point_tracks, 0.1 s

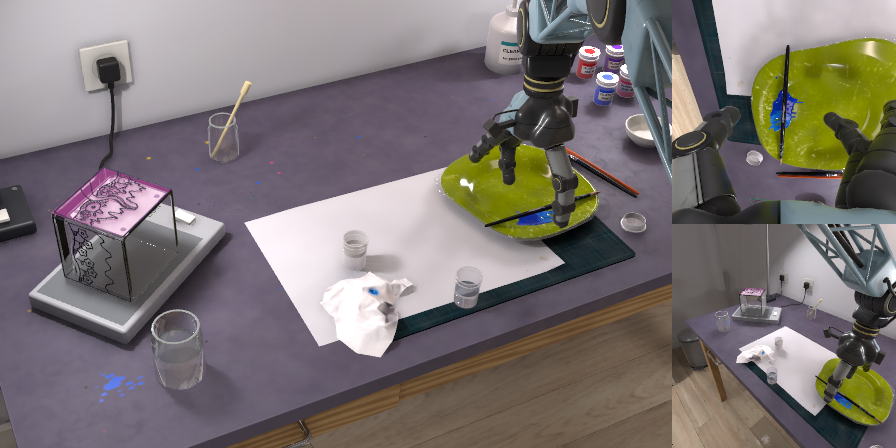R 316 -52 1532, 3 84 54, -43 -48 77, 116, tips 0 -73 176, 30 124 157, 0 67 178, -30 125 157. Camera 1000, 3 -77 -64
0: (538.8, 123.3, 1.467)
1: (558.3, 210.5, 1.480)
2: (508.1, 171.8, 1.585)
3: (0.000, -0.073, 0.176)
4: (0.030, 0.124, 0.157)
5: (0.000, 0.067, 0.178)
6: (-0.030, 0.125, 0.157)

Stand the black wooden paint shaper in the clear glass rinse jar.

0: (539.1, 126.0, 1.468)
1: (555.0, 210.6, 1.489)
2: (510.9, 175.2, 1.580)
3: (0.000, -0.066, 0.176)
5: (0.000, 0.055, 0.178)
6: (-0.030, 0.124, 0.157)
